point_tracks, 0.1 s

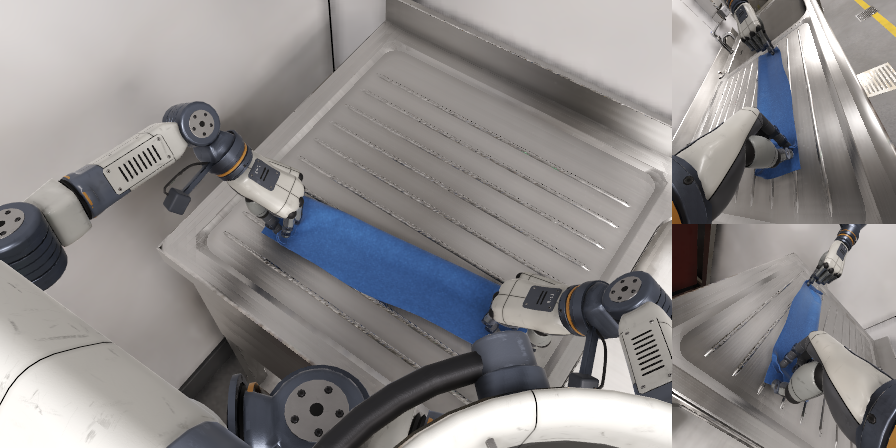R 236 154 860, 6 50 86, -85 -42 31, 11, tips 15 29 125, 15 67 126, 6 44 74, -10 40 66, -21 39 59. L -84 8 964, 5 51 86, -95 -24 20, 0, tips 14 -41 125, 16 -54 126, 6 -45 62, -10 -43 56, -22 -42 51. Camera 846, -5 -51 -86
0: (526.4, 301.4, 0.757)
1: (519.8, 342.1, 0.856)
2: (498.5, 331.3, 0.865)
3: (0.015, 0.029, 0.125)
4: (0.015, 0.067, 0.126)
5: (0.006, 0.044, 0.074)
6: (-0.010, 0.040, 0.066)
7: (-0.021, 0.039, 0.059)
10: (268.8, 183.7, 0.861)
11: (273.8, 226.8, 0.966)
12: (286.1, 229.9, 0.962)
13: (0.014, -0.041, 0.125)
14: (0.016, -0.054, 0.126)
15: (0.006, -0.045, 0.062)
16: (-0.010, -0.043, 0.056)
17: (-0.022, -0.042, 0.051)

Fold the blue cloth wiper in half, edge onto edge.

0: (535.4, 305.9, 0.755)
1: (527.9, 346.2, 0.853)
2: (507.2, 335.9, 0.862)
4: (0.015, 0.063, 0.125)
5: (0.006, 0.043, 0.074)
6: (-0.010, 0.040, 0.065)
10: (268.8, 183.8, 0.862)
11: (273.6, 226.8, 0.967)
12: (286.1, 230.0, 0.963)
13: (0.016, -0.057, 0.120)
14: (0.019, -0.037, 0.120)
16: (-0.010, -0.044, 0.056)
17: (-0.021, -0.042, 0.051)
